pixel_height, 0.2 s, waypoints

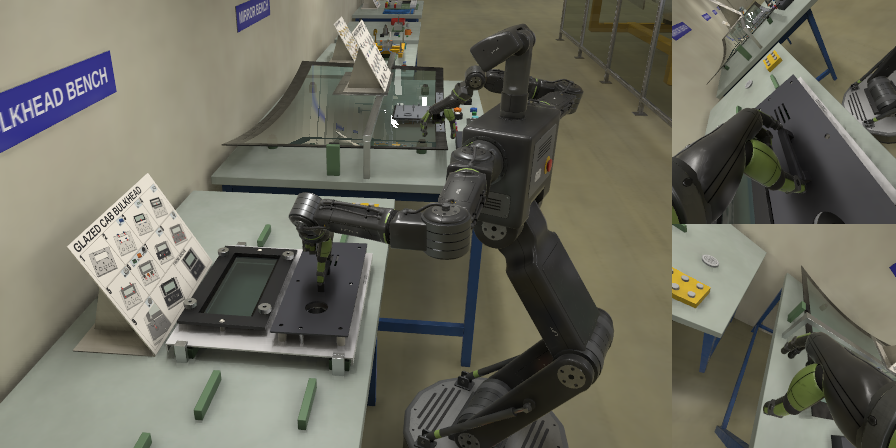R 342 648 2055, 0 100 0, -93 0 37, 81, tips 15 -1 125, 24 94 126, 7 95 125, -10 40 66, -21 39 59. L -39 730 1282, -2 100 2, -14 1 -99, 62, tips 16 5 125, 16 -99 126, 6 -45 63, -10 -43 56, -22 -42 51. Base. Camera 846, -1 43 90, 100 1 0

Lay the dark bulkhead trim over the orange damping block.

R438133198500500500499t500499500m500500500r500500500l500500500 L323266118500500500485t501464500i501533502m500500500r500500500l500500500 B500500500
